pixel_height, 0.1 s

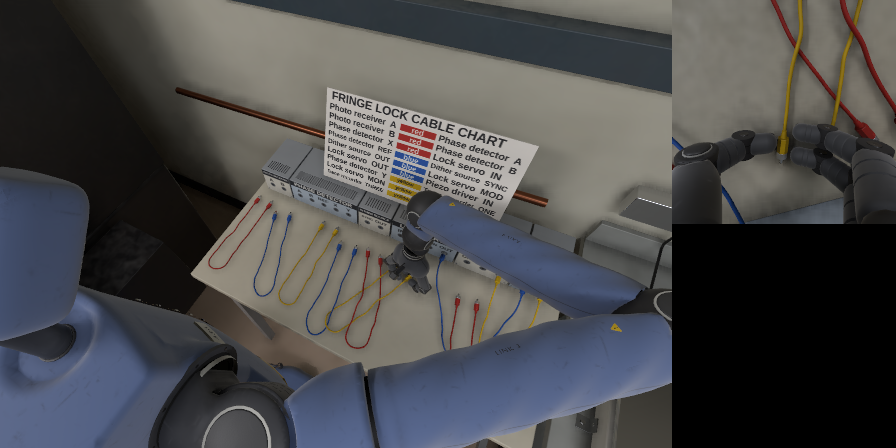R 152 994 432, 0 100 0, -64 0 77, 16, tips 0 -20 159, 15 19 160, -15 19 160. Base. Camera 1001, -6 84 54, 100 7 0

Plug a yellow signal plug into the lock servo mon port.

R405279002500500500500t500500500i500500500m500500500 B500500500
